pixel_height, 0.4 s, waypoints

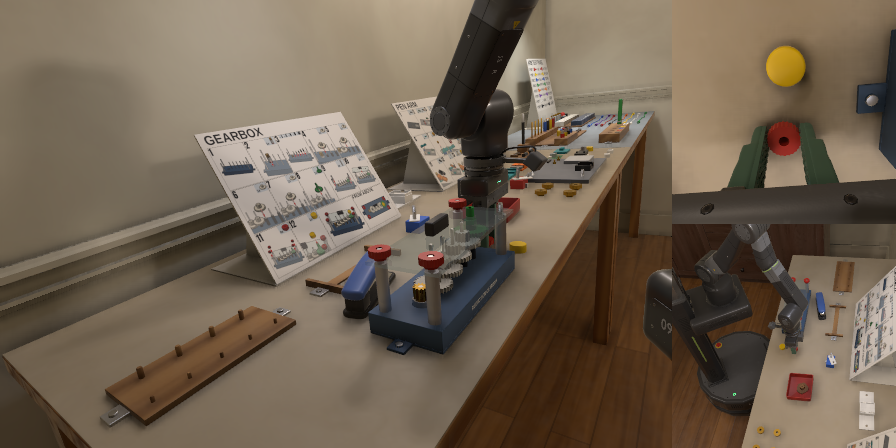R 245 272 728, 0 100 0, -63 0 -78, 26. Base. Camera 287, -3 28 96, 99 12 0

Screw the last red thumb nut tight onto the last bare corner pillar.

R484213062500464500490
